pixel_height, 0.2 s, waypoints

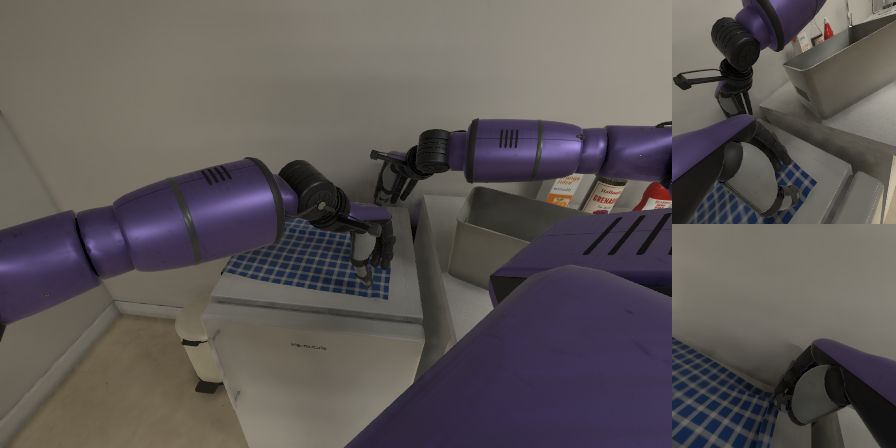R 158 518 909, -25 95 20, 13 -18 98, 0, tips 26 78 214, 36 99 219, 7 97 218, -22 95 213, -49 99 191. L 104 537 575, 17 98 -5, -54 5 -84, 46, tips 26 -46 218, 37 -118 220, 7 -119 220, -22 -119 213, -49 -123 191. Head -38 34. Camera 605, 0 57 82, 100 -1 0

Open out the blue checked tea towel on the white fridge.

R380197086500499501501t503519492i499485495m500495498l500500500 L373271050504513506514t500508500i500492500m500493500r500493500l500493500 E500499
